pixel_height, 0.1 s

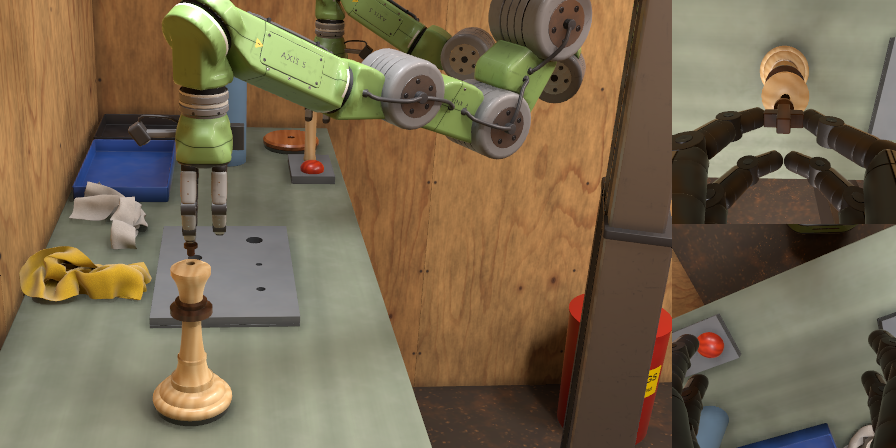R 4 518 1905, 0 100 0, -24 0 -97, 126, tips 18 -74 147, 18 74 147, -18 74 147, -18 -74 147. L -146 464 1109, 0 100 0, -10 0 99, 25, tips 18 20 146, 18 -21 146, -18 -8 142, -18 8 142. Base. Camera 735, 2 38 93, 100 -4 0

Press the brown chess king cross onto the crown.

R326106217500500500500 L204226269500500500486t500490497i500514496m500500500r500500500 B500500500
